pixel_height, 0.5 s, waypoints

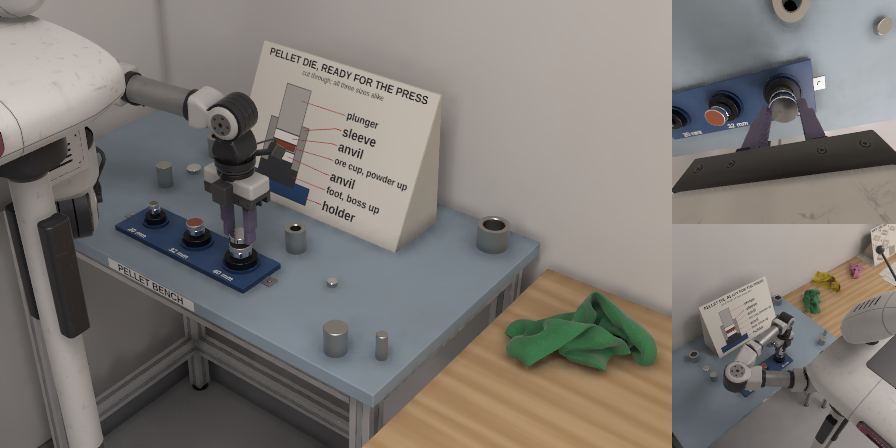R -166 912 1405, 0 100 1, 78 1 -62, 38. Base. Camera 992, 0 54 84, 100 0 0

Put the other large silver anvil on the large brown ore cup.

R238235071501500500494 B500500500
